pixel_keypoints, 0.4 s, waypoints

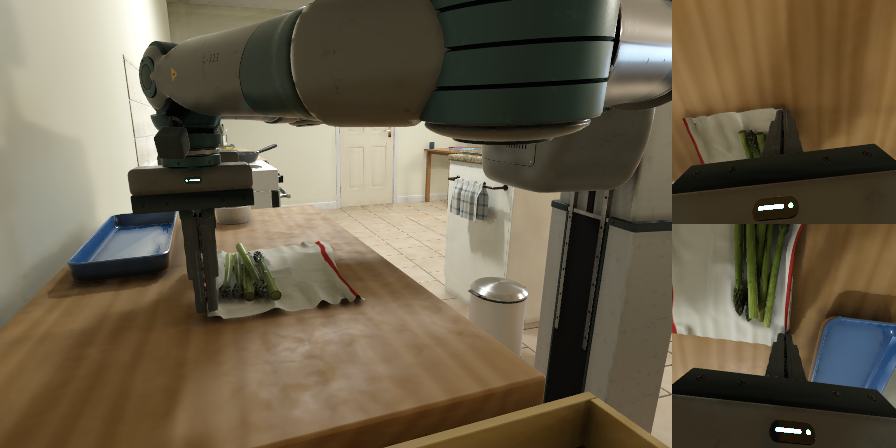R -232 38 721, 1 97 24, -96 8 -28, 2. L -161 94 494, 2 97 24, -95 9 -29, 2. Base. Camera 235, -2 -97 -24

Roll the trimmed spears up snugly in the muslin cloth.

R373439507387536507371538505 L373482513371623511393618513
